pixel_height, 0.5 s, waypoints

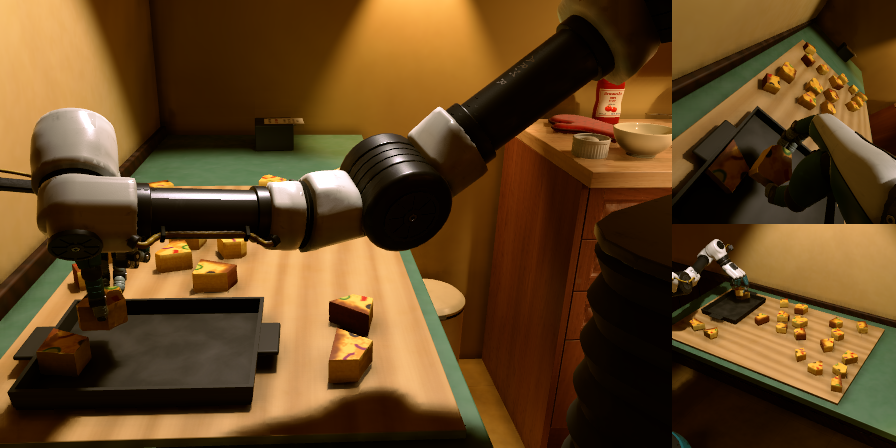R -268 341 653, 0 100 0, -14 0 99, 49, tips 15 14 124, 24 78 125, 7 78 125, -10 41 56, -22 41 51. Base. Camera 439, 0 36 93, 100 -1 0

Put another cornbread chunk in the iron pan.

R099305098500506499485t501509499i500496500m500496499r499501500l500500500 B500500500
